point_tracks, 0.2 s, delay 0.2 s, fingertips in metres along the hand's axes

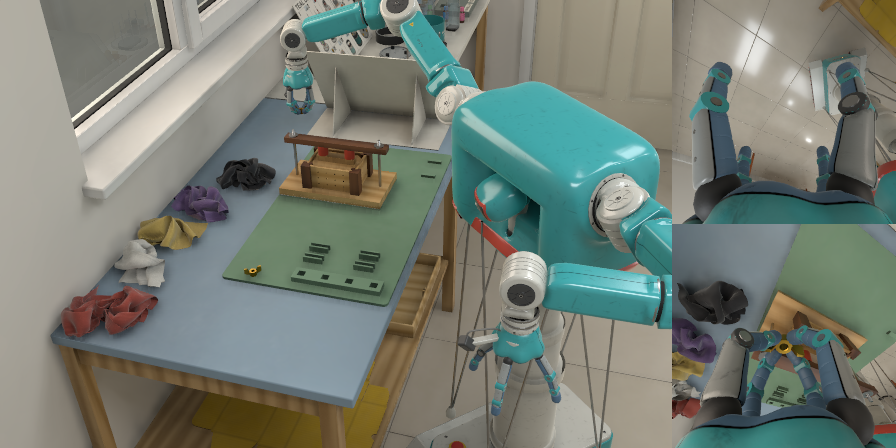R -97 -317 2259, 6 82 57, 79 31 -53, 13, tips 0 -13 121, 13 0 121, 0 13 121, -13 0 121. L 297 261 1367, 6 82 57, -84 -27 47, 126, tips 0 73 123, 73 0 123, 0 -73 123, -73 0 123. Base. Camera 1224, -6 -82 -57
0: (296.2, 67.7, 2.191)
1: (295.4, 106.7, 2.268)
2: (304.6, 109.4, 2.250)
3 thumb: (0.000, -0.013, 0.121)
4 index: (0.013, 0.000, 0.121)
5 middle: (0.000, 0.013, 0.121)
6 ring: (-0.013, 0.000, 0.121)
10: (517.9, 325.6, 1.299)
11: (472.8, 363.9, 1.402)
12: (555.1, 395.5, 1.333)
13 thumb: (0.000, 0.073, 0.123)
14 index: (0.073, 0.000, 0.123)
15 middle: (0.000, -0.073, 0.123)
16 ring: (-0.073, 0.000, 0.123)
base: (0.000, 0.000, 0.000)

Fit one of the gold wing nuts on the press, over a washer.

0: (290.9, 71.8, 2.161)
1: (291.7, 112.2, 2.232)
2: (298.4, 113.0, 2.226)
3 thumb: (0.000, -0.006, 0.117)
4 index: (0.007, 0.000, 0.118)
5 middle: (0.000, 0.003, 0.116)
6 ring: (-0.002, 0.000, 0.115)
10: (517.8, 325.7, 1.299)
11: (472.7, 364.0, 1.402)
12: (555.0, 395.6, 1.333)
